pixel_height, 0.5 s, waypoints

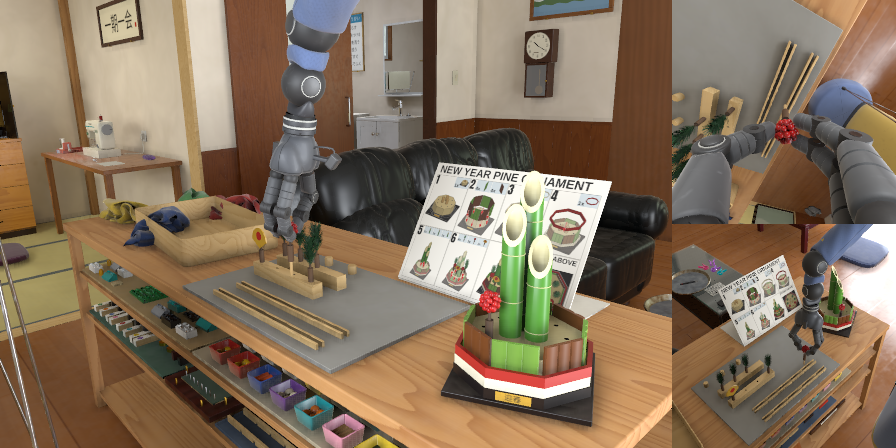R -96 266 1011, -15 98 9, -49 1 -87, 19, tips 0 -22 175, 15 21 177, -15 20 178. Camera 476, -1 25 97, 100 4 0

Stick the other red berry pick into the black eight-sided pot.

R355232236499529501485t500515495i500488496m500488496
